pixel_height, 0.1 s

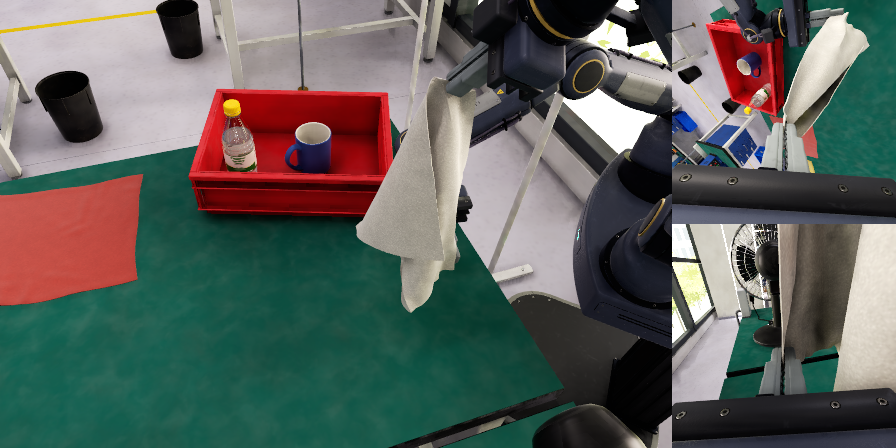R 185 623 493, 15 11 -98, -99 0 -15, 2. L 135 299 472, -39 82 42, -12 41 -90, 2. Camera 791, 1 75 67, 100 -1 0

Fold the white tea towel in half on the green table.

R447249174502502502501 L460077498500497500501
